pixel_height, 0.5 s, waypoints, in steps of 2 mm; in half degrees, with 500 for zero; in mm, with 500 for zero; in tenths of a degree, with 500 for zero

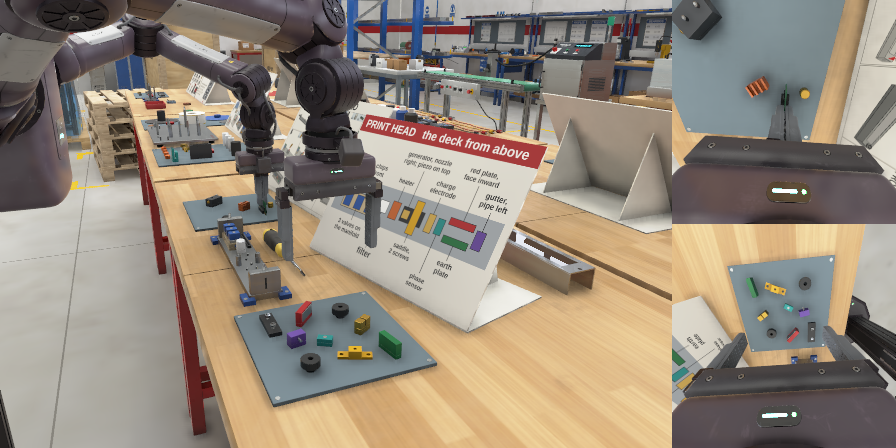R -8 272 676, 0 100 0, -93 0 -37, 110. L -183 392 1267, 0 100 0, 93 0 37, 0. Base. Camera 1329, 0 34 94, 100 0 0

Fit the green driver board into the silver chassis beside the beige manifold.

R329243529 L257185492 B500500500
